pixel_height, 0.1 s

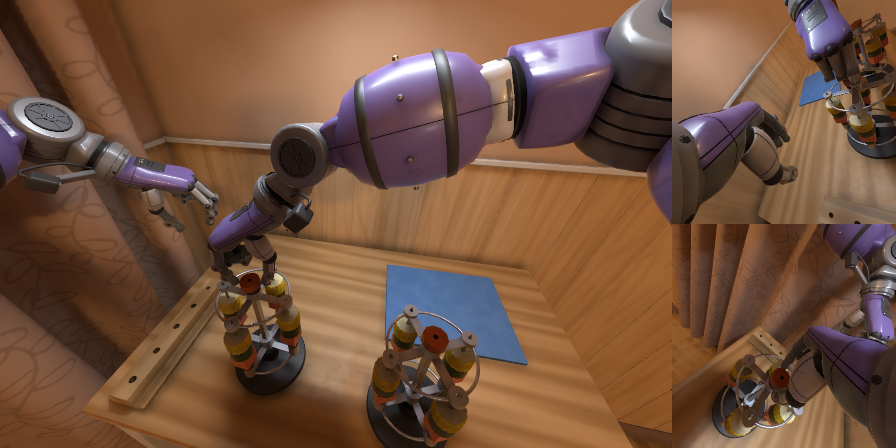R -136 289 267, 0 100 0, -100 0 4, 21, tips 14 22 124, 16 71 125, 7 44 70, -10 41 63. L -276 267 394, 10 99 13, -92 14 -36, 39, tips 15 -20 124, 24 -74 125, 7 -74 125, -10 -40 66. Base. Camera 529, 0 57 82, 100 0 0

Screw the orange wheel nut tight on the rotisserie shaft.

R248278240500500500494t485506500i515495500m500500500r500500500 L193221262500500500501t500500500i500501500m500500500r500500500 B500500500
